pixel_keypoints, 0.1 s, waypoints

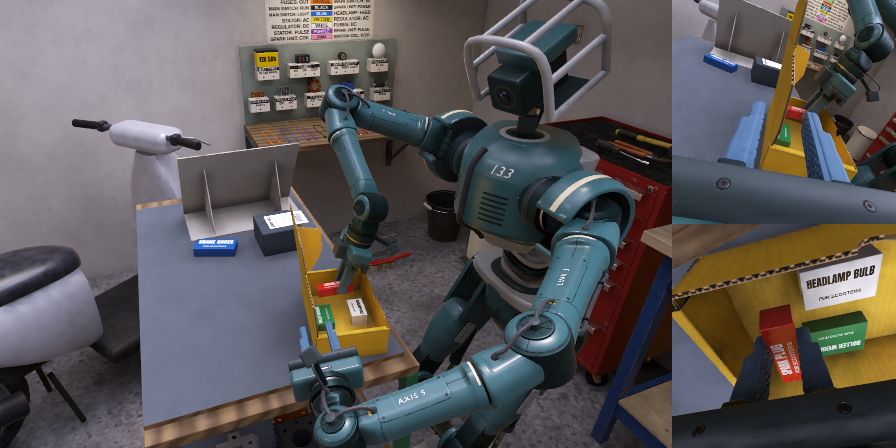R 11 144 1121, -32 86 41, 20 48 -86, 23. L -34 190 826, -19 -48 86, 98 -19 11, 34. Base. Camera 1596, 1 -87 -49

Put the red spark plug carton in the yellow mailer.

R519529503501586500505599506 L492739500495655500465665500 B500500500
